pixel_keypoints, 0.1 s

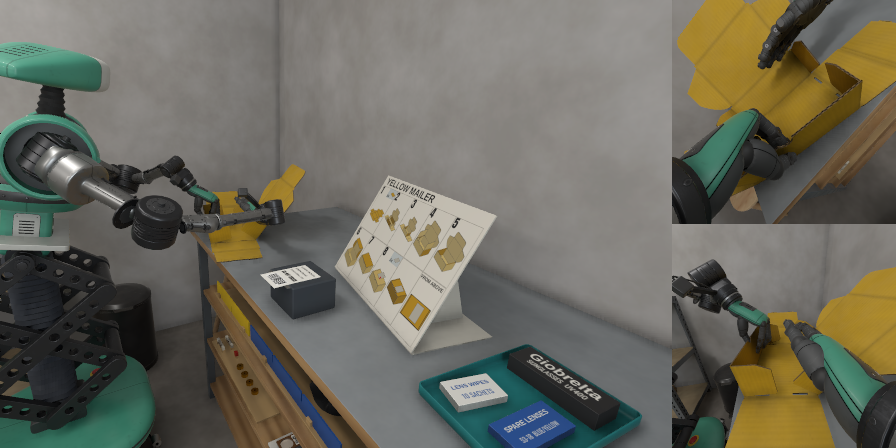R -328 0 1245, -73 54 41, -1 -61 79, 30, tips 55 104 74, 27 143 96, 5 153 102, -18 145 98, -40 123 85. L -451 -7 1357, -3 95 30, -97 5 -26, 0, tips 20 -35 123, 21 -47 124, 5 -46 122, -12 -45 120, -27 -49 109. Base. Camera 1224, 4 -96 -29

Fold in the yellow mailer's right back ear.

R426471504397508498401492505t501500500i500500500r500500500l500500500 L370450503370499502376499502t500466482i497517491m500505498r500502499l500500500 B500500500
